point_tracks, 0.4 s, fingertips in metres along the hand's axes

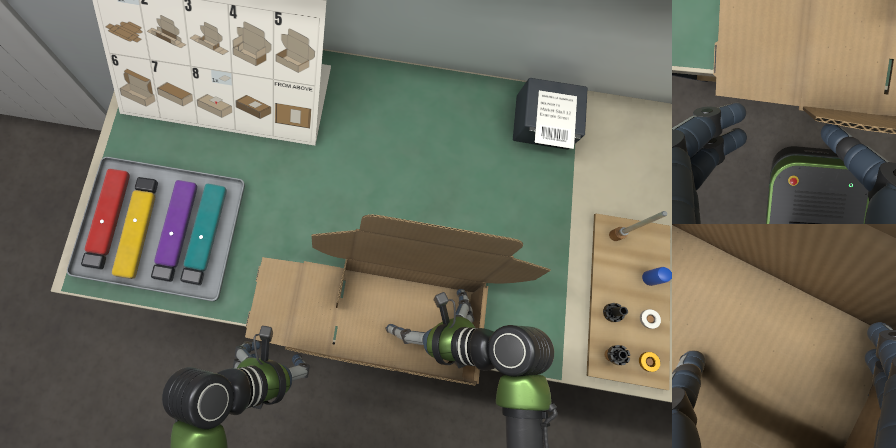R 175 171 971, -15 -19 97, 93 -37 7, 126, tips 0 -75 145, 12 74 147, -12 75 146. L -110 240 931, 5 -5 100, 99 17 -4, 61, tips 0 39 146, 12 -39 146, -12 -38 147. Base. Camera 1760, 1 -26 -97
0: (450.8, 339.6, 0.855)
1: (392.1, 328.5, 0.966)
2: (462.7, 298.9, 0.976)
3 thumb: (0.000, -0.075, 0.145)
4 index: (0.012, 0.074, 0.147)
5 middle: (-0.012, 0.075, 0.146)
10: (261.5, 378.9, 0.811)
11: (296.0, 359.5, 0.929)
12: (252.4, 351.6, 0.932)
13 thumb: (0.000, 0.039, 0.146)
14 index: (0.012, -0.039, 0.146)
15 middle: (-0.012, -0.038, 0.147)
base: (0.000, 0.000, 0.000)

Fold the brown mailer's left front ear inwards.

0: (450.4, 340.2, 0.859)
1: (392.3, 329.6, 0.971)
2: (462.4, 299.8, 0.981)
3 thumb: (0.000, -0.072, 0.147)
5 middle: (-0.012, 0.074, 0.147)
10: (271.7, 349.2, 0.819)
11: (304.1, 337.5, 0.938)
12: (260.8, 329.6, 0.941)
